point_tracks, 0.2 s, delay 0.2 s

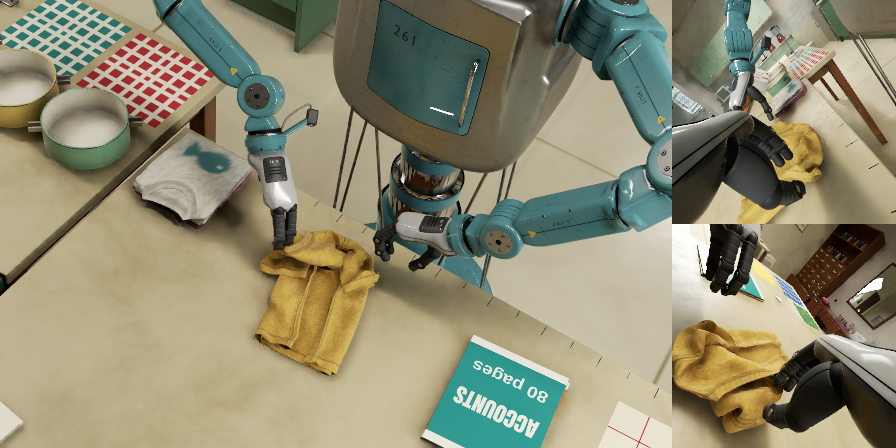R -90 12 1676, -6 73 68, 23 67 -71, 29, tips 15 25 124, 21 69 126, 4 69 125. L 105 53 1657, -29 55 79, 88 48 -1, 29, tips 15 -24 124, 21 -68 125, 5 -69 125. Base. Camera 2166, 9 -63 -77
0: (281.3, 173.5, 1.595)
1: (276.4, 220.1, 1.693)
2: (282.2, 240.6, 1.659)
3: (0.015, 0.025, 0.124)
4: (0.021, 0.069, 0.126)
5: (0.004, 0.069, 0.125)
10: (427.5, 214.9, 1.562)
11: (414.4, 263.7, 1.656)
12: (387.2, 248.9, 1.657)
13: (0.015, -0.024, 0.124)
14: (0.021, -0.068, 0.125)
15: (0.005, -0.069, 0.125)
base: (0.000, 0.000, 0.000)

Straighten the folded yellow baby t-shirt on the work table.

0: (281.4, 173.3, 1.595)
1: (276.5, 219.9, 1.694)
2: (282.3, 240.6, 1.659)
3: (0.015, 0.025, 0.125)
5: (0.004, 0.070, 0.125)
10: (415.5, 216.8, 1.579)
11: (401.9, 264.5, 1.673)
12: (376.8, 252.3, 1.672)
13: (0.015, -0.026, 0.124)
14: (0.021, -0.066, 0.125)
15: (0.004, -0.067, 0.125)
